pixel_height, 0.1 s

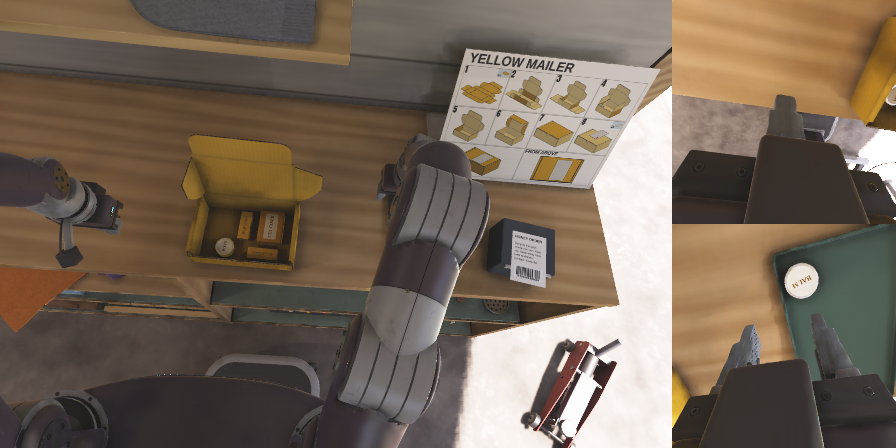R 197 769 381, 1 99 16, 100 1 -8, 56. L -368 723 270, 1 99 10, 100 0 -7, 0. Base. Camera 844, 8 93 37, 100 -8 0

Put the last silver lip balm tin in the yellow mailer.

R404185067501500499501 L112225121500500500501
